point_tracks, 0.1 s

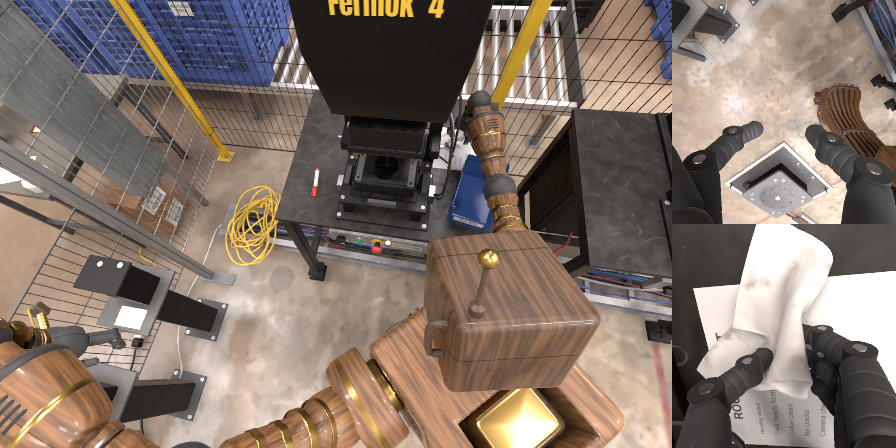R 515 -366 1360, 5 27 96, 98 18 -10, 16, tips 0 -19 145, 23 15 147, 0 15 147, -23 15 147. L -466 259 649, 11 41 90, 83 -54 14, 39, tips 0 30 145, 23 -103 129, 0 -27 147, -23 -103 129. Camera 1161, -11 -41 -90
0: (467.3, 119.4, 1.245)
1: (453.1, 135.3, 1.362)
2: (461.9, 136.6, 1.358)
3: (0.000, -0.019, 0.145)
4: (0.023, 0.015, 0.147)
5: (0.000, 0.015, 0.147)
6: (-0.023, 0.015, 0.147)
10: (48.5, 348.4, 0.541)
11: (116.6, 343.5, 0.653)
12: (89.0, 361.0, 0.645)
13: (0.000, 0.030, 0.145)
14: (0.023, -0.103, 0.129)
15: (0.000, -0.027, 0.147)
16: (-0.023, -0.103, 0.129)

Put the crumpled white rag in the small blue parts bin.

0: (468.3, 119.7, 1.243)
1: (455.2, 135.7, 1.360)
2: (461.7, 136.7, 1.357)
3: (0.000, -0.013, 0.145)
4: (0.023, 0.009, 0.147)
5: (0.000, 0.010, 0.147)
6: (-0.023, 0.009, 0.147)
10: (49.0, 348.1, 0.541)
11: (117.1, 343.3, 0.653)
12: (89.3, 360.9, 0.645)
13: (0.000, 0.029, 0.144)
15: (0.000, -0.028, 0.147)
